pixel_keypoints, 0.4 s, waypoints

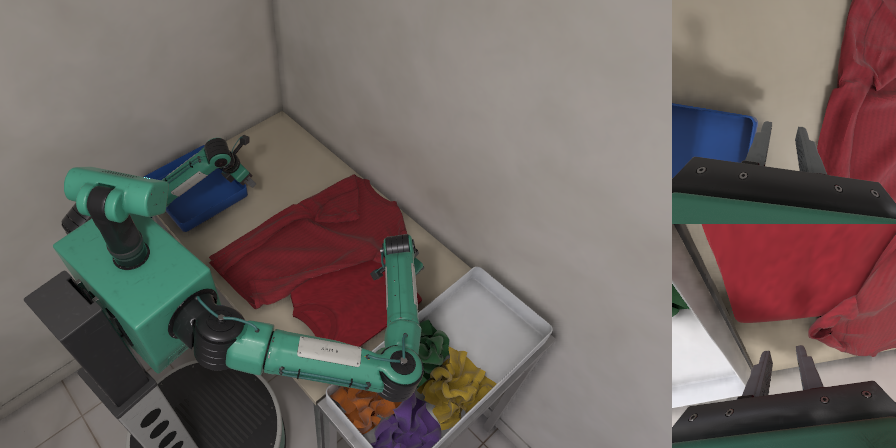R 218 133 1676, 24 33 92, -69 -61 39, 31. L -299 -150 1901, 32 34 88, 64 60 -47, 31. Base. Camera 1543, 0 -61 -79

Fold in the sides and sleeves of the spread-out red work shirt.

R564533515574565509565546512 L411411507431439506422426506
